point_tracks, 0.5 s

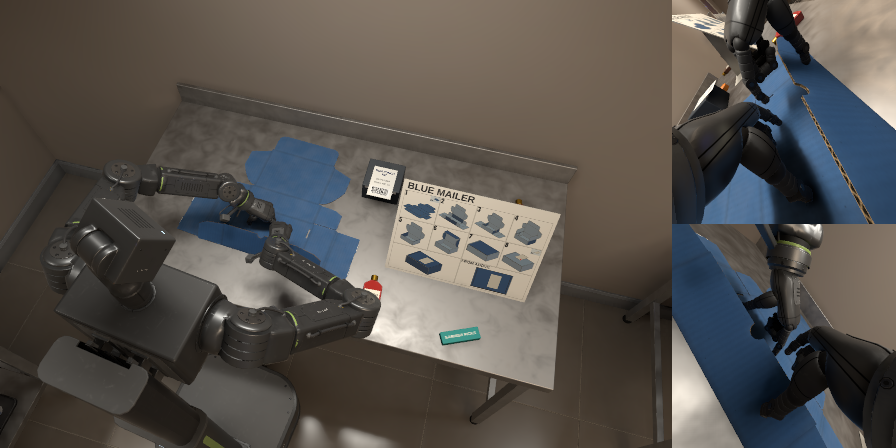R -170 46 1585, 8 32 94, -7 -94 32, 50, tips 10 -5 103, 12 79 104, 5 36 62, -8 33 56, -18 33 50. L -223 7 1652, 1 50 87, -98 -16 10, 63, tips 12 13 101, 14 -89 104, 5 -36 62, -9 -33 56, -18 -33 50. Base. Camera 1444, 0 -50 -87
0: (271.3, 225.9, 1.471)
1: (279.5, 249.3, 1.573)
2: (278.6, 227.3, 1.596)
3: (0.010, -0.005, 0.103)
4: (0.012, 0.079, 0.104)
5: (0.005, 0.036, 0.062)
6: (-0.008, 0.033, 0.056)
7: (-0.018, 0.033, 0.050)
10: (259.5, 205.2, 1.548)
11: (252.0, 223.1, 1.656)
12: (277.5, 227.2, 1.648)
13: (0.012, 0.013, 0.101)
14: (0.014, -0.089, 0.104)
15: (0.005, -0.036, 0.062)
16: (-0.009, -0.033, 0.056)
17: (-0.018, -0.033, 0.050)
base: (0.000, 0.000, 0.000)

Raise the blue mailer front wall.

0: (265.4, 236.5, 1.410)
1: (274.8, 257.7, 1.515)
2: (273.2, 235.4, 1.534)
3: (0.012, -0.002, 0.104)
4: (0.012, 0.080, 0.104)
10: (259.4, 208.6, 1.559)
11: (254.1, 226.6, 1.666)
12: (274.8, 230.1, 1.659)
13: (0.016, 0.004, 0.104)
14: (0.017, -0.075, 0.107)
16: (-0.009, -0.034, 0.056)
17: (-0.018, -0.033, 0.051)
